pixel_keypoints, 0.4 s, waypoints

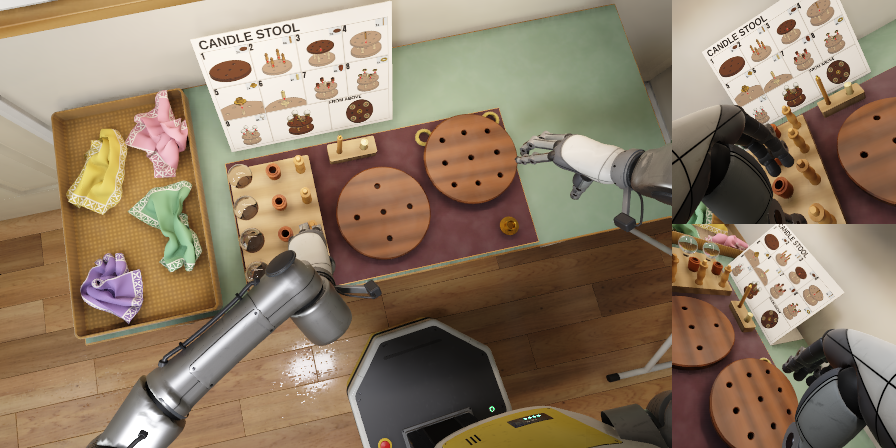R 410 -92 857, -1 18 98, -74 -67 12, 104, tips 9 -10 133, 25 112 135, 6 113 135, -11 113 131. L -29 62 874, 8 18 98, 35 92 -20, 47, tips 13 -19 134, 26 -83 136, 7 -82 135, -11 -43 71. Base. Camera 1087, 0 -18 -98

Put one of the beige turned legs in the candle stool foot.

R744397500m500500500 L480541632486571618479532613t500500500i500500500m500500500r500500500 B500500500
